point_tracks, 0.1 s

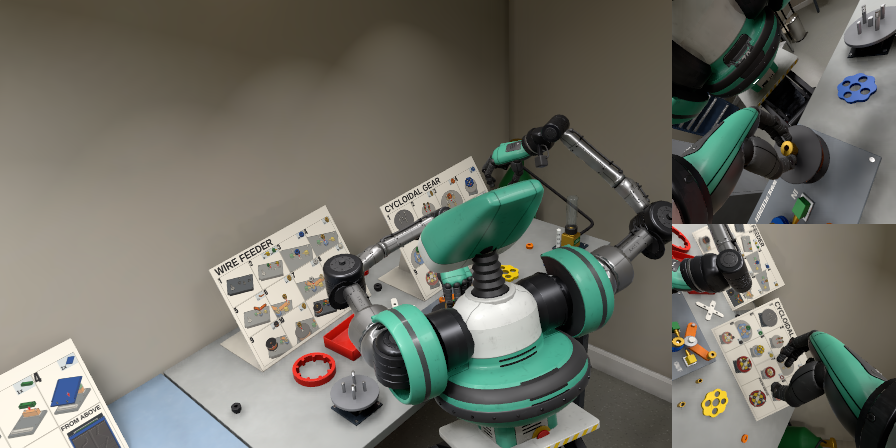R 444 -111 1843, 5 68 73, -95 -19 24, 32, tips 15 23 124, 24 70 125, 6 70 125, -10 40 66, -22 39 60. L 295 206 1768, 14 87 47, -14 -45 88, 21, tips 16 -28 124, 24 -64 125, 6 -64 124, -10 -42 56, -22 -42 51. Base. Camera 1169, -12 -87 -48
0: (506.5, 147.5, 1.755)
1: (510.5, 183.3, 1.837)
2: (490.9, 179.9, 1.849)
3: (0.015, 0.023, 0.124)
4: (0.024, 0.070, 0.125)
5: (0.006, 0.070, 0.125)
6: (-0.010, 0.040, 0.066)
7: (-0.022, 0.039, 0.060)
10: (446.8, 263.6, 1.712)
11: (447.3, 298.7, 1.786)
12: (451.9, 307.5, 1.750)
13: (0.016, -0.028, 0.124)
14: (0.024, -0.064, 0.125)
15: (0.006, -0.064, 0.124)
16: (-0.010, -0.042, 0.056)
17: (-0.022, -0.042, 0.051)
base: (0.000, 0.000, 0.000)

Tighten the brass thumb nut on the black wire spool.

0: (505.9, 147.6, 1.755)
1: (510.0, 183.3, 1.836)
2: (490.3, 180.0, 1.849)
3: (0.015, 0.022, 0.124)
6: (-0.010, 0.040, 0.065)
10: (446.4, 263.9, 1.712)
11: (442.7, 299.7, 1.785)
12: (454.7, 306.7, 1.752)
13: (0.015, -0.027, 0.124)
14: (0.024, -0.066, 0.125)
15: (0.006, -0.066, 0.124)
16: (-0.011, -0.042, 0.057)
17: (-0.021, -0.041, 0.051)
